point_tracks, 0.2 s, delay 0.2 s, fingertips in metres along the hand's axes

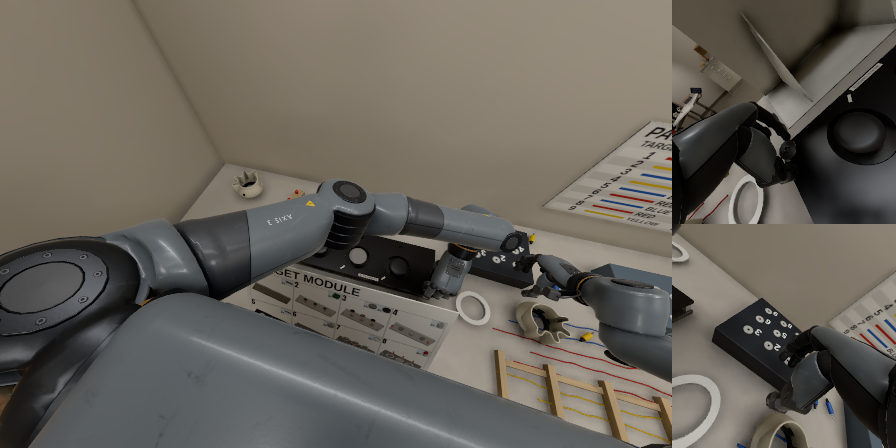R 499 148 593, -1 54 84, 27 -81 52, 52, tips 17 12 124, 27 81 124, 6 81 125, -13 40 67. L 265 176 632, 0 54 84, 41 -77 49, 22, tips 16 -20 123, 26 -74 125, 6 -44 71, -13 -41 63. Base. Head 17 57. Camera 686, 0 -54 -84
0: (563.3, 261.2, 0.492)
1: (526.4, 292.3, 0.575)
2: (521.9, 266.7, 0.612)
3 thumb: (0.017, 0.012, 0.124)
4 index: (0.027, 0.081, 0.124)
5 middle: (0.006, 0.081, 0.125)
6 ring: (-0.013, 0.040, 0.067)
10: (447.1, 269.9, 0.531)
11: (430.8, 278.8, 0.642)
12: (427.9, 292.5, 0.622)
13 thumb: (0.016, -0.020, 0.123)
14 index: (0.026, -0.074, 0.125)
15 middle: (0.006, -0.044, 0.071)
16 ring: (-0.013, -0.041, 0.063)
base: (0.000, 0.000, 0.000)
head: (0.299, 1.000)

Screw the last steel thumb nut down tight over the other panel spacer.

0: (563.2, 261.2, 0.492)
1: (526.3, 292.3, 0.575)
2: (521.9, 266.8, 0.612)
3 thumb: (0.017, 0.013, 0.124)
6 ring: (-0.013, 0.040, 0.068)
10: (447.1, 270.0, 0.531)
11: (429.7, 278.1, 0.644)
12: (428.8, 292.7, 0.622)
13 thumb: (0.016, -0.019, 0.123)
15 middle: (0.006, -0.044, 0.075)
16 ring: (-0.013, -0.040, 0.066)
